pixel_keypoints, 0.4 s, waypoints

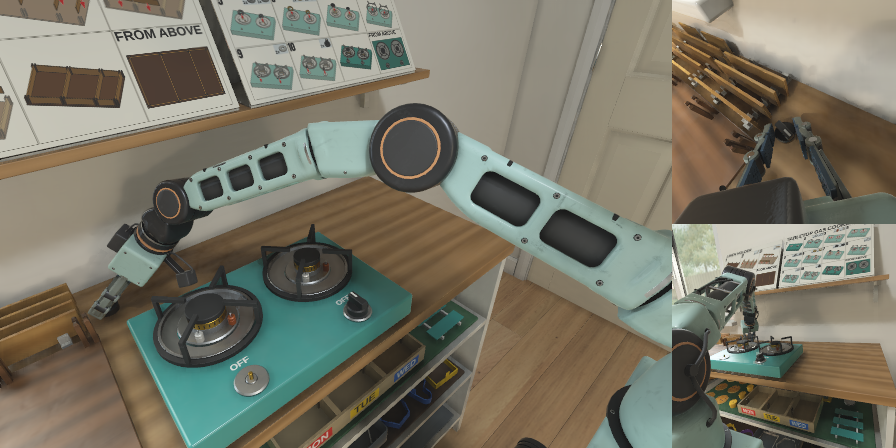R -413 136 685, -67 62 42, 3 -54 84, 35. Base. Camera 1291, -2 -85 -53

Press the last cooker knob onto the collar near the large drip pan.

R306531480273597502279586460 B500500500
